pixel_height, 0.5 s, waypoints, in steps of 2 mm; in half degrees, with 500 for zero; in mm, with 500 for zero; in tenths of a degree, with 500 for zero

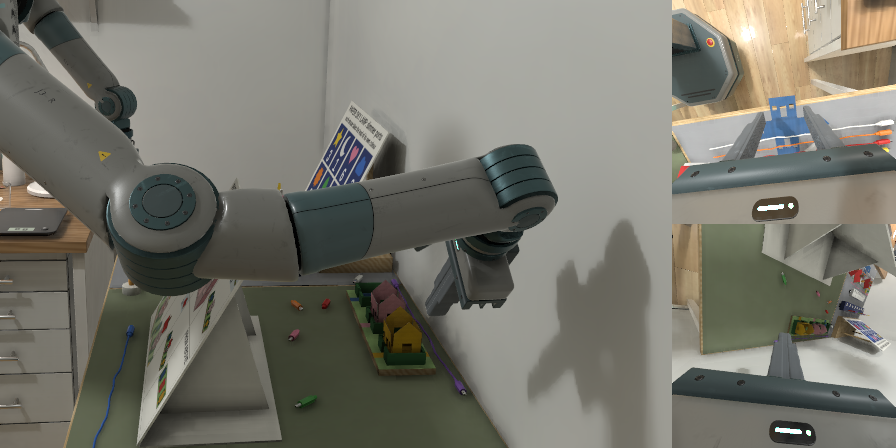R 147 391 951, -15 76 63, -17 -65 74, 0. L -463 552 1772, 0 100 0, -14 0 99, 70. Base. Camera 1412, 1 29 96, 100 -5 0

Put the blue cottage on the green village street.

R436304511500500500500 L119235409500503500500 B500500500
